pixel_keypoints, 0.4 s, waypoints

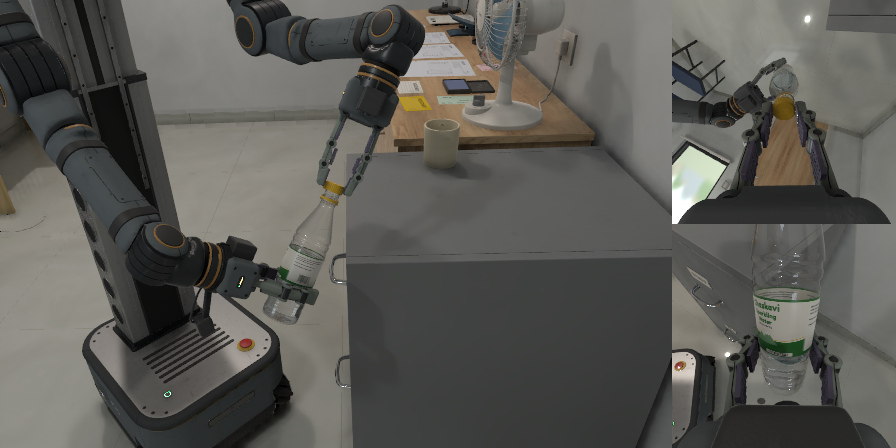R -59 99 825, 76 26 59, 52 31 -80, 54. L 2 -69 798, -38 92 10, 92 37 11, 30. Camera 536, -4 -85 -52

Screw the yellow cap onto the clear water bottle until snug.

R396565499454576495474600504 L530319500506435498493428503
